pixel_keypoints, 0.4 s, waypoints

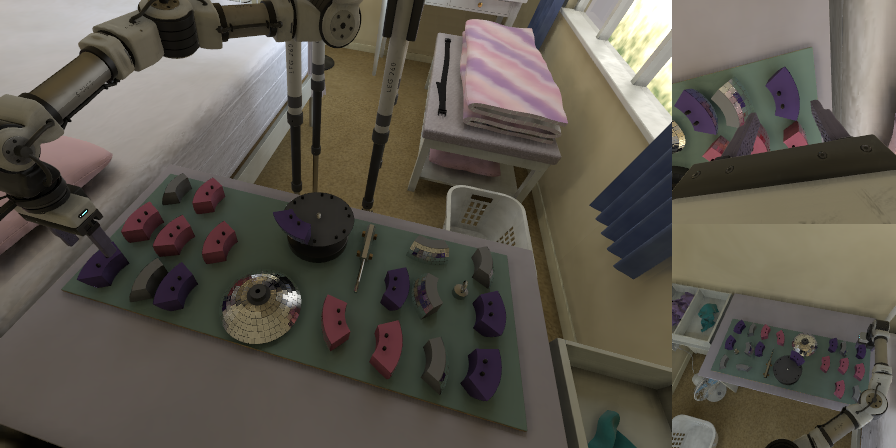R -464 38 586, -6 64 77, -96 -24 12, 72. Base. Camera 604, 7 -64 -76

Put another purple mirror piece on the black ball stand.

R228488564284557554244538553 B500500500
